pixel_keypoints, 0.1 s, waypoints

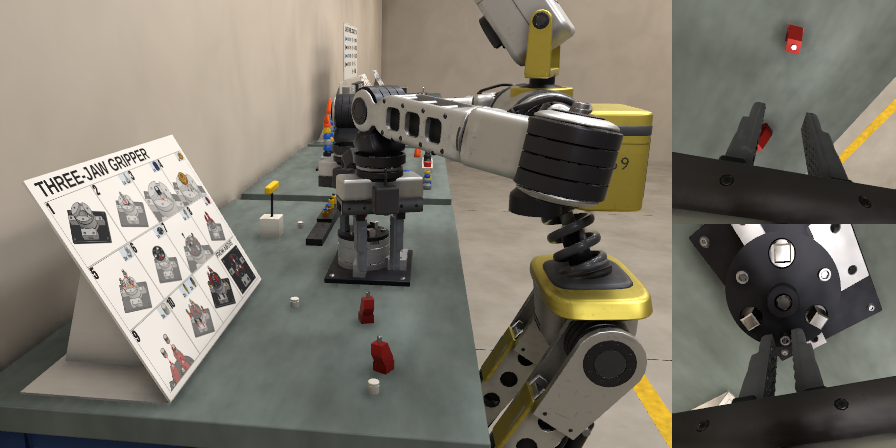R 28 3 1163, 1 97 26, 89 11 -43, 16. L 59 51 877, 1 96 26, 99 -5 16, 36. Base. Camera 1257, 0 -97 -26

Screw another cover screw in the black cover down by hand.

R514409501 L542427501560551500522555500 B500500500
